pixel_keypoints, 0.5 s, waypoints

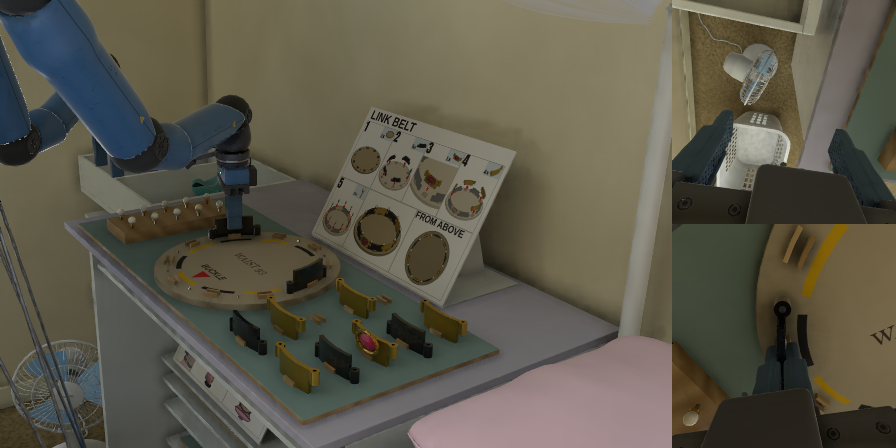R -208 -4 1719, -2 94 34, 29 33 -90, 7. L -519 -132 1929, -2 94 34, 57 30 -77, 94. Base. Camera 648, 2 -94 -34

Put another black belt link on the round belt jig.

R397415501397496499399502503 L270336500 B500500500
